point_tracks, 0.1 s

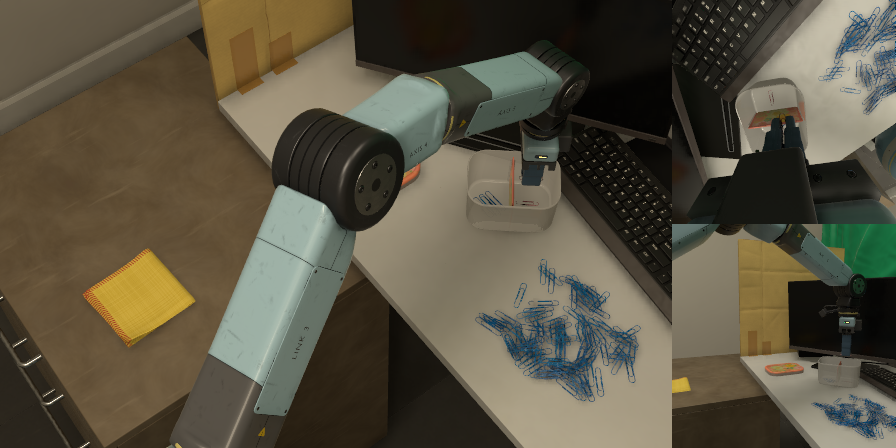R 302 -77 1733, 3 55 83, -6 83 -55, 7. Camera 2281, -3 -55 -83
0: (540.0, 124.4, 1.633)
1: (530.1, 165.9, 1.741)
2: (530.7, 180.3, 1.726)

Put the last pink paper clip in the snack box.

0: (542.1, 122.3, 1.643)
1: (532.4, 165.7, 1.749)
2: (532.4, 176.0, 1.738)
